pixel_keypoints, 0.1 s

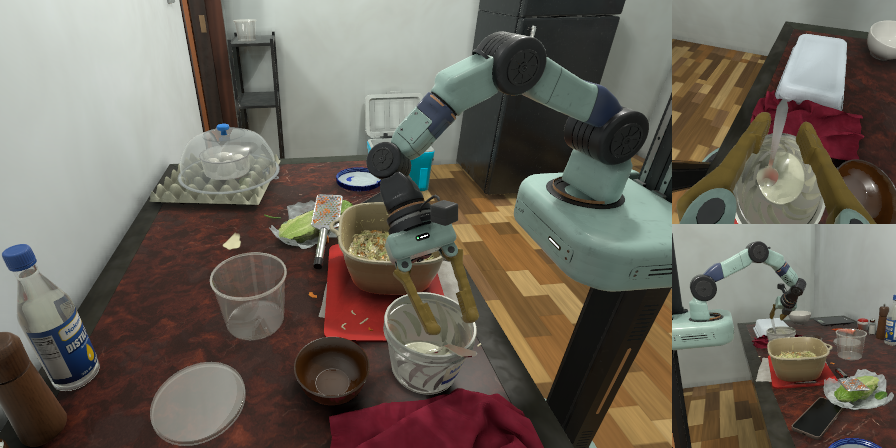R 144 118 529, 31 91 -27, -95 30 -6, 34. Camera 1281, -1 -86 -51

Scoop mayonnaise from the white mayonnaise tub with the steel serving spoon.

R575514505631629506594651500
